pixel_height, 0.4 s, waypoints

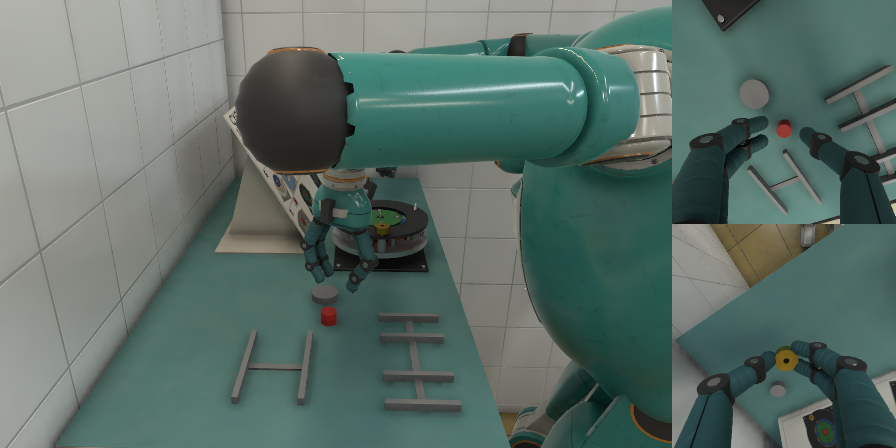R 128 378 1211, -2 100 2, -49 0 -87, 15, tips 0 -16 144, 12 15 146, -12 17 146. L 2 382 695, -6 100 4, 80 7 -59, 34, tips 0 26 146, 12 -25 146, -12 -25 147. Base. Camera 452, 0 39 92, 100 0 0

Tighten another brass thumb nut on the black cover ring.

R396170090501416497485t500519491i500487495m500483494 L330294048501486500501t500500499i500500500m500500500 B500500500
